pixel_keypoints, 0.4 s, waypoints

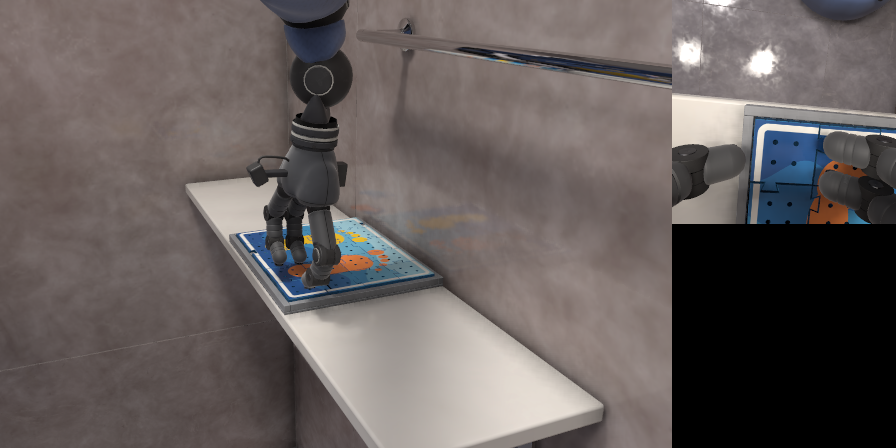R -50 64 907, -12 93 36, -42 -38 83, 52, tips 0 -39 162, 15 36 163, -15 37 164. Base. Camera 403, 0 -94 -33

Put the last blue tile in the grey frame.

R467413497474566478443515514t500477514i500521513m500520513 B500500500
